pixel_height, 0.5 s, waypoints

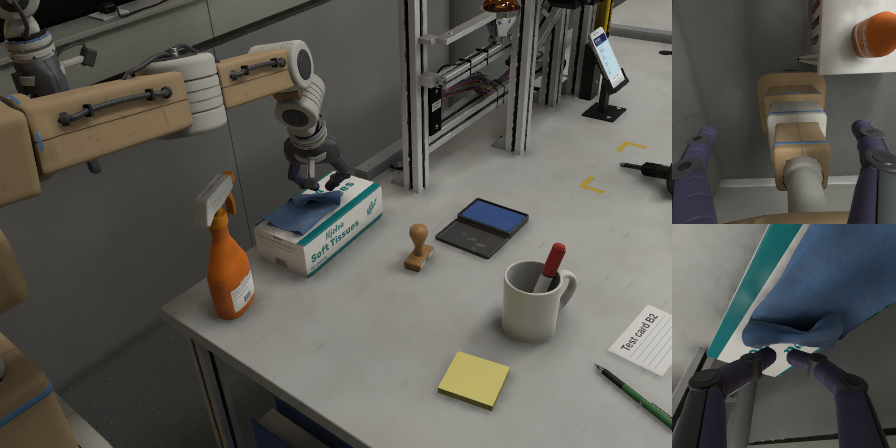R -80 590 1016, 3 89 45, -100 0 7, 9, tips 0 -15 143, 0 10 142. L -443 418 880, 0 100 0, 75 0 -66, 126, tips 0 75 146, 0 -74 147. Camera 693, -5 55 83, 100 9 0

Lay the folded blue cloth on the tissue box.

R321192089500500499521t500492503i500513504 L066150275500500500500
